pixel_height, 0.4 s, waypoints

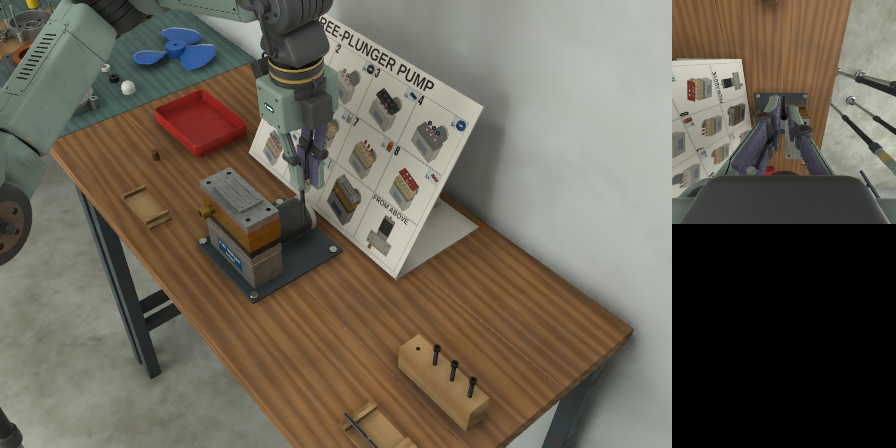R -47 576 702, 1 100 0, -78 1 -63, 9. Base. Camera 826, -1 69 72, 100 1 0

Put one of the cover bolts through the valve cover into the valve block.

R267148259500500501497
